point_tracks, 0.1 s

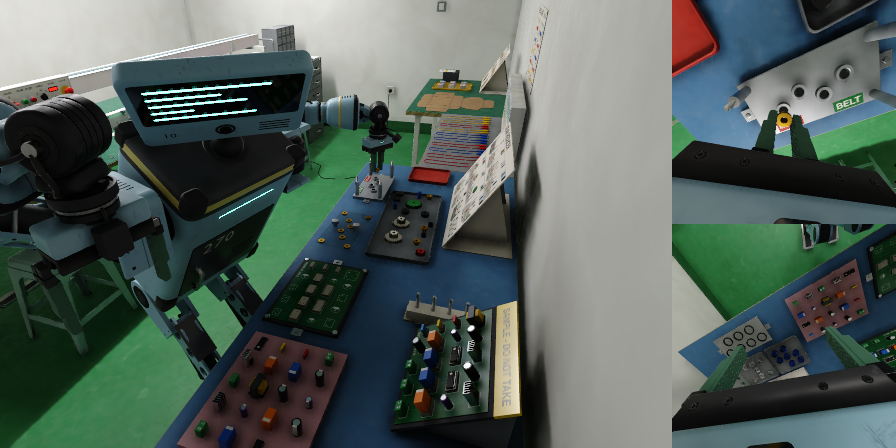R -272 90 524, 2 86 51, 58 -42 69, 110. L 156 -215 1574, 2 86 51, -83 30 -48, 20. Base. Camera 682, -2 -86 -51
0: (89.2, 210.5, 0.464)
1: (67.0, 324.2, 0.479)
2: (164.6, 268.2, 0.569)
10: (377.0, 135.8, 1.513)
11: (371.9, 167.6, 1.564)
12: (380.0, 165.2, 1.583)
base: (0.000, 0.000, 0.000)

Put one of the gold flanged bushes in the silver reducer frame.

0: (89.2, 210.5, 0.464)
1: (67.0, 324.2, 0.479)
2: (164.5, 268.1, 0.569)
10: (377.0, 136.2, 1.515)
11: (373.9, 167.4, 1.571)
12: (378.0, 166.2, 1.580)
